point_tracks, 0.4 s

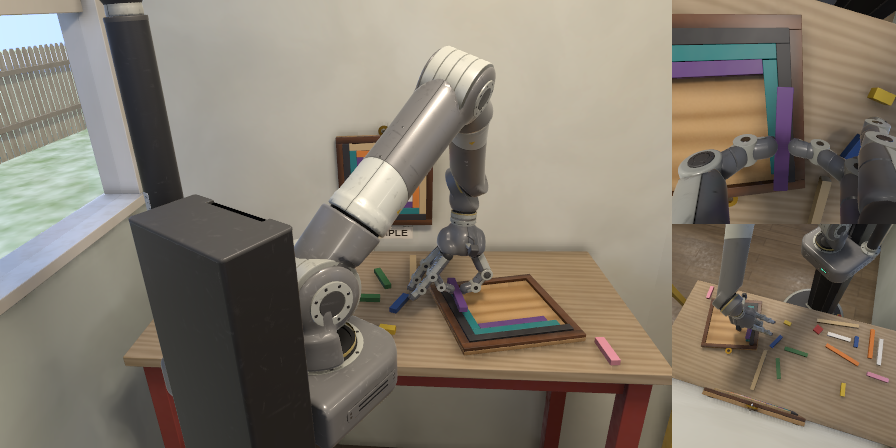R 296 166 1232, -2 96 27, -100 -2 -1, 12, tips 0 -20 158, 30 109 169, 0 15 160, -30 105 171. Base. Camera 1573, -6 -91 -40
0: (459.8, 244.1, 1.200)
1: (462.0, 290.7, 1.232)
2: (449.0, 290.4, 1.232)
3: (0.000, -0.020, 0.158)
4: (0.030, 0.109, 0.169)
5: (0.000, 0.015, 0.160)
6: (-0.030, 0.105, 0.171)
base: (0.000, 0.000, 0.000)

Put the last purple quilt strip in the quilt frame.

0: (474.7, 248.6, 1.192)
1: (474.9, 295.1, 1.225)
2: (467.0, 295.4, 1.223)
3: (0.000, -0.017, 0.157)
4: (0.030, 0.114, 0.165)
5: (0.000, 0.011, 0.158)
